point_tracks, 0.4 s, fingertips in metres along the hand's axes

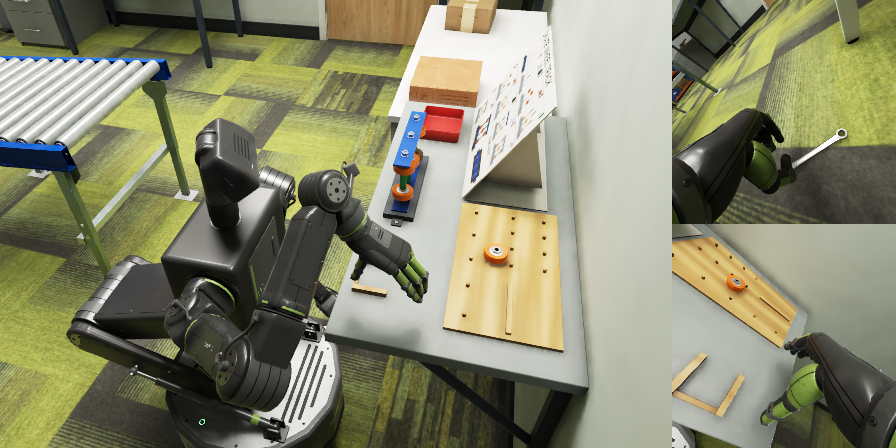R 92 101 944, 3 74 67, 96 15 -22, 96, tips 15 -12 123, 21 106 124, 4 106 125, -13 107 122, -28 104 102. L -15 322 1907, 2 70 72, 19 70 -69, 10, tips 17 -29 106, 17 -65 108, 6 -43 74, -10 -40 66, -21 -39 59. Base. Camera 1599, -3 -75 -67
0: (388.9, 230.3, 0.864)
1: (354.8, 274.0, 0.957)
2: (418.9, 285.5, 0.932)
3 thumb: (0.015, -0.012, 0.123)
4 index: (0.021, 0.106, 0.124)
5 middle: (0.004, 0.106, 0.125)
6 ring: (-0.013, 0.107, 0.122)
7 little: (-0.028, 0.104, 0.102)
10: (329.9, 292.2, 1.822)
11: (331.6, 315.7, 1.897)
12: (330.1, 308.9, 1.918)
13 thumb: (0.017, -0.029, 0.106)
14 index: (0.017, -0.065, 0.108)
15 middle: (0.006, -0.043, 0.074)
16 ring: (-0.010, -0.040, 0.066)
17 little: (-0.021, -0.039, 0.059)
base: (0.000, 0.000, 0.000)

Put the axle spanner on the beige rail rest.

0: (389.0, 230.3, 0.864)
1: (354.8, 274.0, 0.957)
2: (418.8, 285.6, 0.932)
10: (330.2, 294.6, 1.835)
11: (331.9, 317.9, 1.910)
12: (330.3, 311.0, 1.931)
14 index: (0.017, -0.066, 0.108)
15 middle: (0.006, -0.044, 0.074)
16 ring: (-0.010, -0.041, 0.066)
17 little: (-0.021, -0.039, 0.060)
